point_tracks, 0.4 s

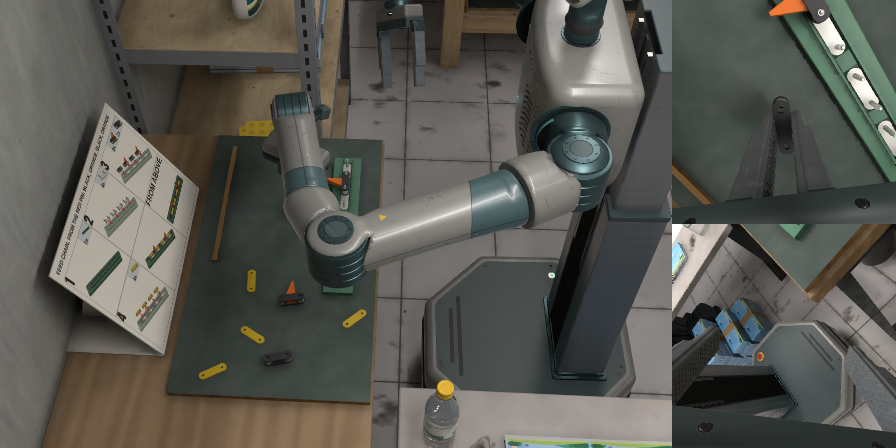R 152 -323 2004, 7 99 16, -46 -11 88, 128. L -74 -49 1838, 3 61 79, 86 39 -33, 15. Base. Camera 1496, -3 -61 -79
0: (398.8, 27.0, 1.985)
1: (419.6, 79.8, 1.939)
2: (385.0, 81.9, 2.069)
10: (296.0, 161.2, 1.743)
11: (306.7, 202.9, 1.832)
12: (292.3, 196.5, 1.844)
base: (0.000, 0.000, 0.000)

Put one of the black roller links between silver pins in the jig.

0: (398.8, 27.0, 1.985)
1: (419.6, 79.9, 1.939)
2: (385.0, 81.9, 2.069)
10: (320.5, 154.9, 1.730)
11: (329.9, 195.0, 1.823)
12: (316.0, 193.0, 1.827)
